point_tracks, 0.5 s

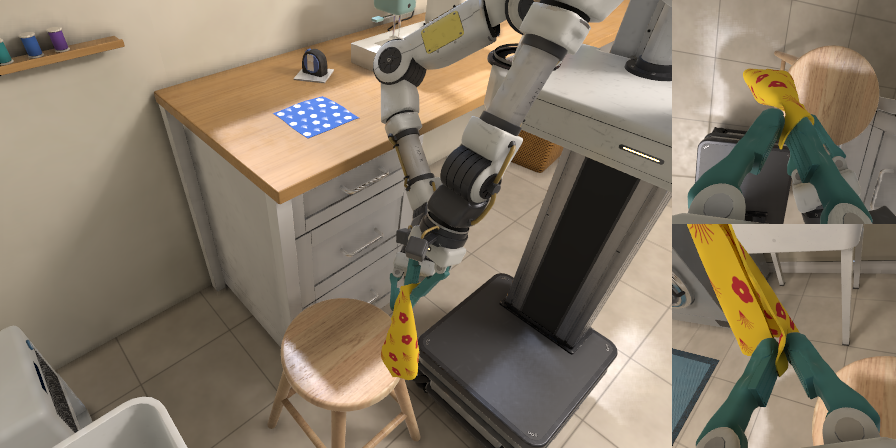R 115 146 775, -39 84 -38, -91 -27 32, 1. L 125 95 672, -30 84 45, -58 -54 62, 1. Camera 1332, -1 -75 -66
0: (420.7, 247.0, 0.821)
1: (405.2, 306.7, 0.772)
2: (393.9, 302.8, 0.779)
10: (447.7, 219.0, 0.618)
11: (410.9, 280.3, 0.679)
12: (420.5, 288.9, 0.666)

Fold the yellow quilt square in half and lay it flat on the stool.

0: (420.6, 247.0, 0.821)
1: (404.9, 306.7, 0.772)
2: (394.2, 302.9, 0.778)
10: (447.6, 219.1, 0.618)
11: (411.1, 280.6, 0.678)
12: (420.0, 288.7, 0.666)
